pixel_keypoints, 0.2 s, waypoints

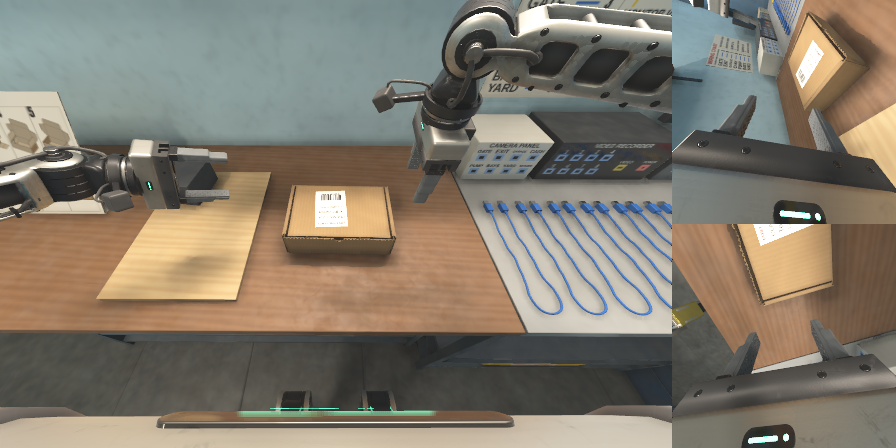R 147 -82 414, 0 53 85, 5 -84 53, 72. L -217 -89 435, 89 -8 45, -28 68 68, 74. Base. Head 0 52. Camera 495, 0 -62 -79

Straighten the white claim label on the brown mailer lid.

R643332430612463444600399457 L294430462379460481376393471 B500500500
